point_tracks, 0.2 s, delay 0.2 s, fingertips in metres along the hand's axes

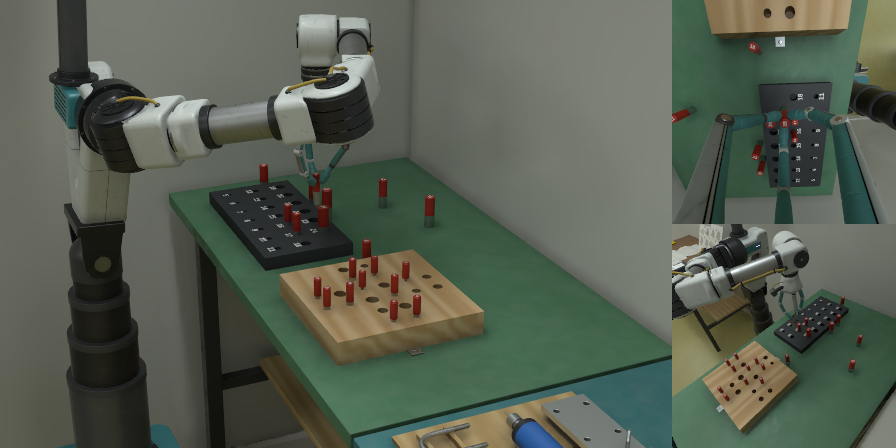R -38 -90 2185, 0 91 41, -99 -7 14, 9, tips 0 -10 198, 10 5 199, -10 5 199. Base. Camera 1819, 0 -92 -40
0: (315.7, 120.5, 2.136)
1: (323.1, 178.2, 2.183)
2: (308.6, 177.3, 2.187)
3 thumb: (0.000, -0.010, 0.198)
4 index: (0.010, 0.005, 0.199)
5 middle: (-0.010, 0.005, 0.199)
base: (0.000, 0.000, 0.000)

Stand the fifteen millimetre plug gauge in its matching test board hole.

0: (346.0, 141.5, 2.055)
1: (349.9, 201.1, 2.101)
2: (339.6, 200.3, 2.104)
3 thumb: (0.000, 0.000, 0.194)
4 index: (-0.006, -0.003, 0.191)
5 middle: (0.007, -0.003, 0.192)
